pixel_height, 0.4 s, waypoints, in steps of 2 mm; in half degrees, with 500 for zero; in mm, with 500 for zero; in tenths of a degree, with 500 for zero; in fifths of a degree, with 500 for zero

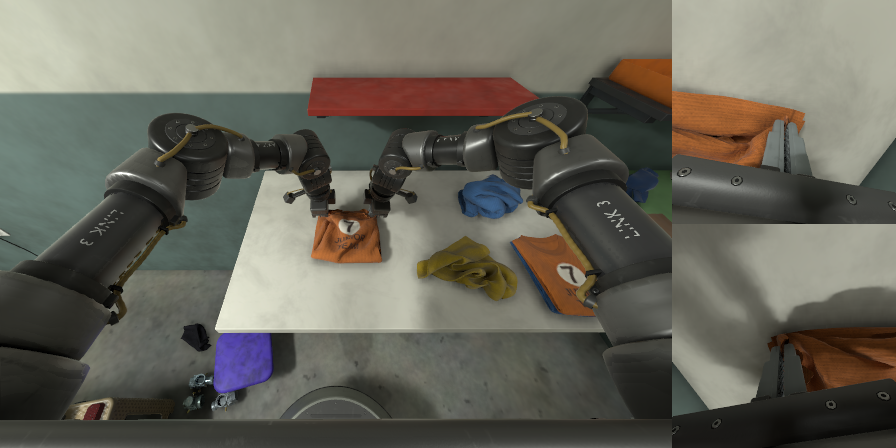R 118 564 549, -8 95 30, 0 30 -95, 3. L -40 566 551, 8 95 30, -1 -30 95, 3. Base. Head 0 49. Camera 1392, 0 75 66, 100 0 0

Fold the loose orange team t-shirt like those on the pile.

R370206413509499500497 L323206413508500500497 B501500500
